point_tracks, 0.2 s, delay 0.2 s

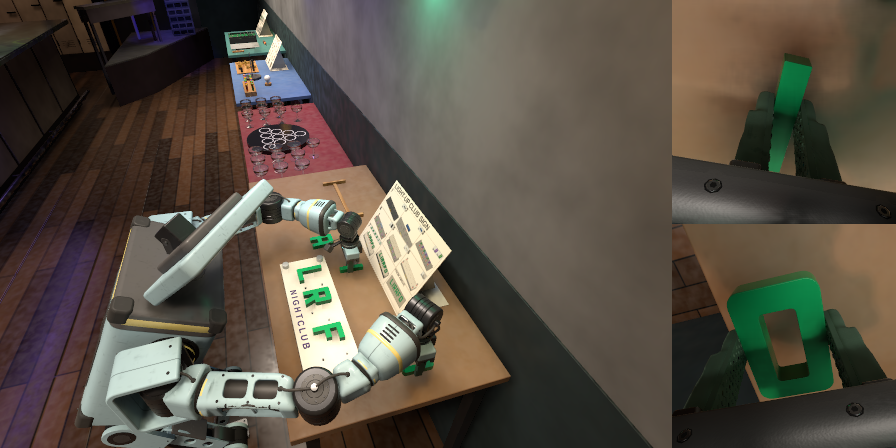R 212 376 1009, 1 78 62, -25 -60 76, 57. L 51 165 1402, 2 79 62, -21 -60 77, 16. Base. Camera 1018, -2 -78 -62
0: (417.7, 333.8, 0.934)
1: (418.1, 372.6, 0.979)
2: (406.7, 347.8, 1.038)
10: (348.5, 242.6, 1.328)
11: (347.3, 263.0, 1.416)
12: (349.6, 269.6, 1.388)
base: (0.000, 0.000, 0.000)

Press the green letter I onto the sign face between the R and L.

0: (411.1, 332.2, 0.936)
1: (411.0, 369.4, 0.985)
2: (401.4, 347.9, 1.036)
10: (348.0, 239.3, 1.316)
11: (347.4, 261.5, 1.398)
12: (348.6, 265.1, 1.383)
